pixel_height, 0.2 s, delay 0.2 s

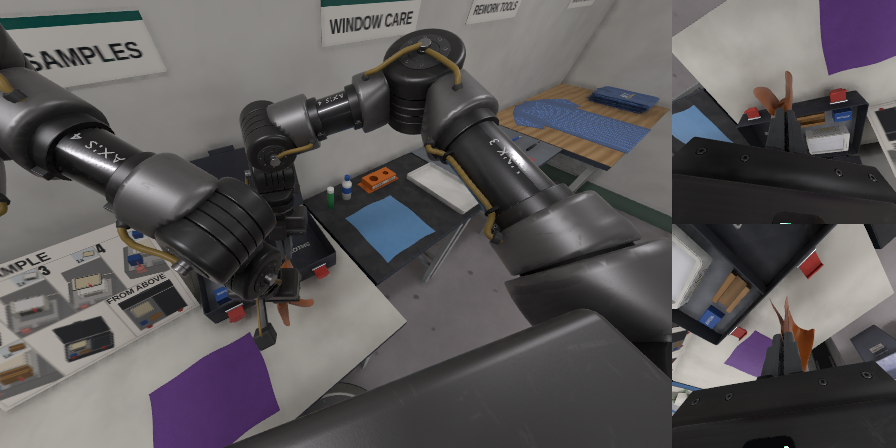R -119 452 310, 0 98 -21, 100 1 1, 3. L -119 454 201, 0 98 21, -100 0 -1, 2. Base. Head -17 48. Camera 670, 0 75 67, 100 0 0

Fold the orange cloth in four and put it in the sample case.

R286252219500500500498 L279296216500501500502 B500500507 E501500
